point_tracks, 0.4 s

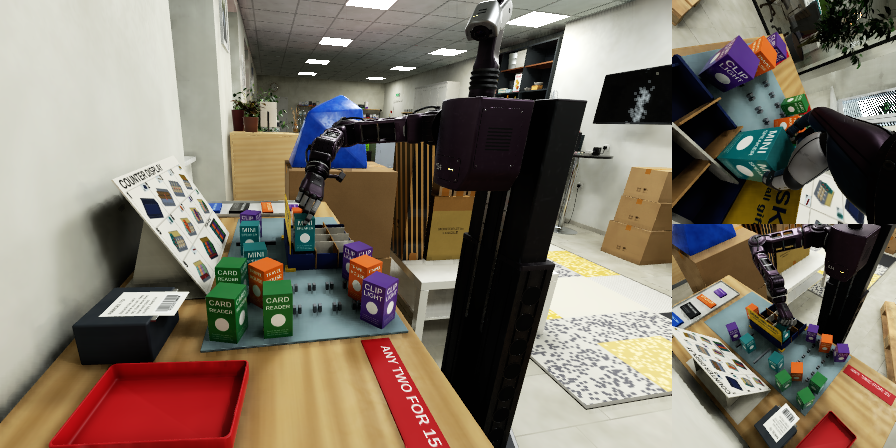R -82 -16 843, -44 88 20, 19 31 -93, 31, tips 13 9 104, 13 68 105, 5 38 53, -8 35 47, -18 35 42. Base. Camera 386, 4 -95 -30
0: (323.5, 175.3, 0.819)
1: (302.9, 214.0, 0.867)
2: (304.8, 219.7, 0.819)
3: (0.013, 0.009, 0.104)
4: (0.013, 0.068, 0.105)
5: (0.005, 0.038, 0.053)
6: (-0.008, 0.035, 0.047)
7: (-0.018, 0.035, 0.042)
base: (0.000, 0.000, 0.000)

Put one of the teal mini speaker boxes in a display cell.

0: (323.4, 179.5, 0.821)
1: (303.1, 218.7, 0.862)
2: (304.4, 222.8, 0.829)
3: (0.014, 0.025, 0.102)
4: (0.015, 0.051, 0.103)
6: (-0.008, 0.034, 0.047)
